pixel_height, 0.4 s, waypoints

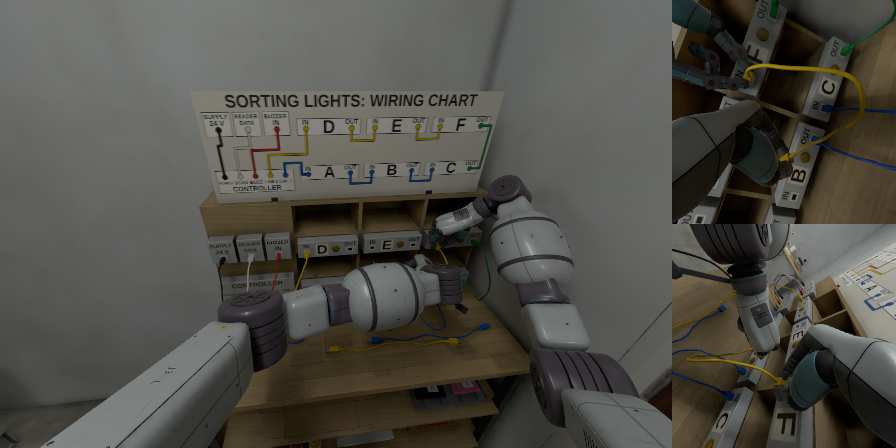R 342 455 691, -7 91 41, -100 -5 -6, 2, tips 21 41 153, 24 72 155, 9 56 78. L 230 571 652, -44 79 43, -39 27 -88, 2, tips 20 -42 153, 24 -73 155, 9 -56 79. Base. Head 0 29. Camera 694, 0 48 88, 100 0 0

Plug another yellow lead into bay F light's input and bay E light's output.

R437243239500500500498t500513496i502488496m500500500 L402278123500500500498t502493498i501506498m500500500 B500500500
